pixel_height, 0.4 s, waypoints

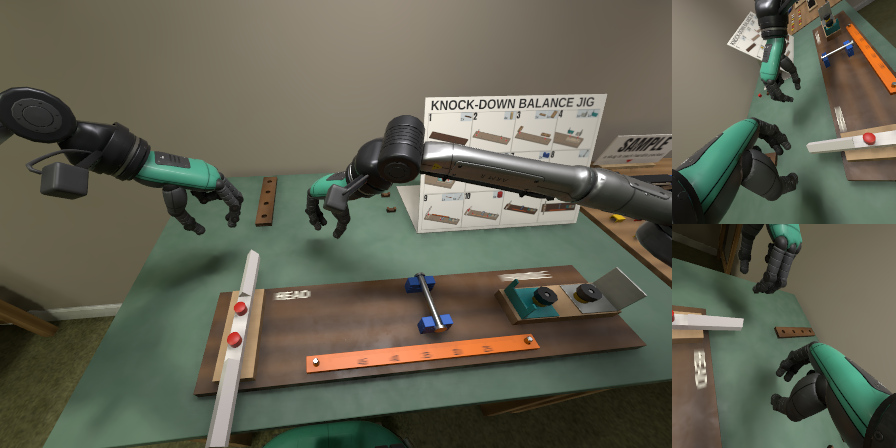R -11 339 323, -1 100 -1, -77 -1 64, 26, tips 15 26 124, 24 67 126, 6 67 125, -10 40 66, -21 39 60. L -205 297 291, 0 100 0, -87 0 -50, 35, tips 15 -22 124, 24 -72 125, 7 -72 125, -10 -40 66, -21 -39 59. Base. Head -5 38. Camera 439, 1 71 70, 100 -1 0

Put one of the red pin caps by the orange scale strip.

R341203094500554498501t500500500i500502500m500501500r500500500l501500500 L214222142500500500499t500500500i500501500m500500500r500500500l500499500 B500500500
